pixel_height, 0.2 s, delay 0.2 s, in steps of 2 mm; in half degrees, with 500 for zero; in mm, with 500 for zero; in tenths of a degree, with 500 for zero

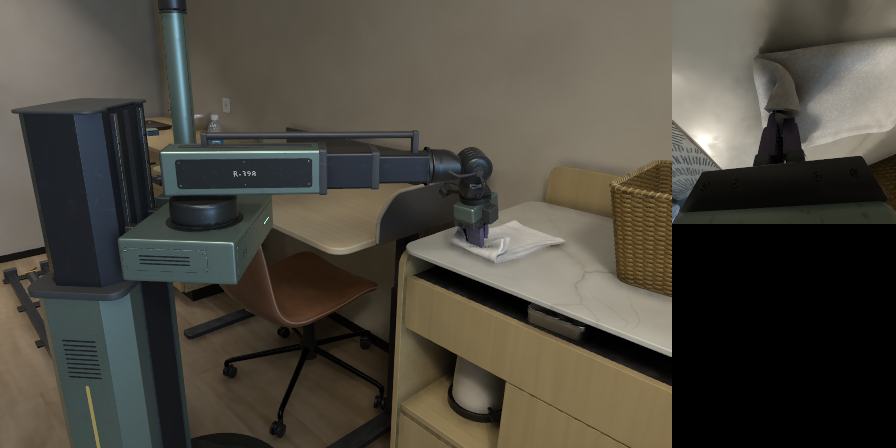R 330 416 1097, 19 97 16, 74 -25 63, 4. Base. Camera 915, 0 33 94, 100 0 0

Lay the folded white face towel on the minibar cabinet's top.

R472239250500500500540
